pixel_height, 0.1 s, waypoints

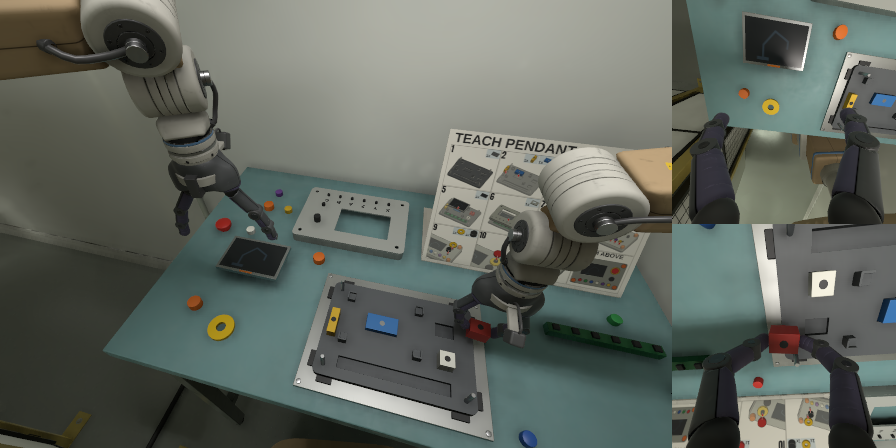R 255 496 225, 1 100 0, -93 1 36, 29, tips 0 -23 146, 0 23 146. L -181 354 326, 0 100 0, 100 0 -7, 126, tips 0 75 146, 0 -74 147. Base. Camera 564, 0 72 69, 100 0 0

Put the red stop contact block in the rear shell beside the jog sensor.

R449322059501487500486t500507498i500490497 L226230210500500500500 B500500500
